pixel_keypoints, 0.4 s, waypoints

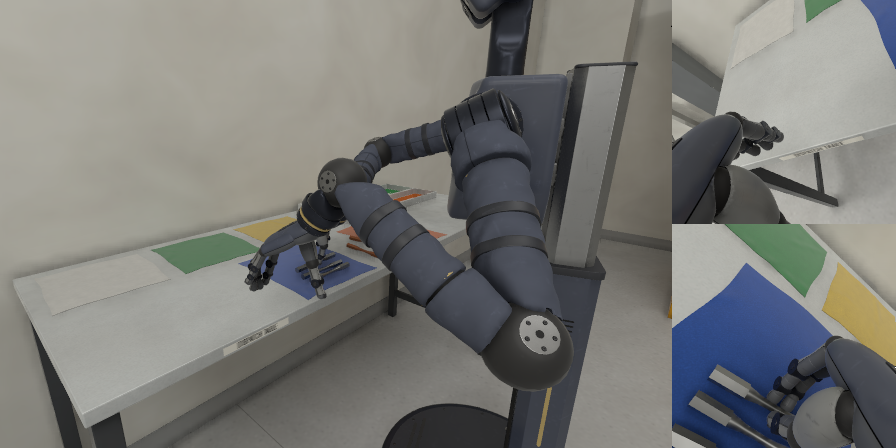R -52 95 1011, 0 96 29, -73 -20 65, 4, tips 14 37 124, 23 56 126, 6 56 125, -10 43 56, -22 41 51. L -80 110 662, 0 96 29, 91 12 -39, 96, tips 15 12 123, 21 -106 124, 4 -106 125, -13 -107 122, -28 -104 102. Base. Camera 1211, 0 -96 -29

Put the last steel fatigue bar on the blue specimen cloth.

R479491503482557505478554500t501516494i498491497m499492496r500500500l500500500 L452493499 B500500500
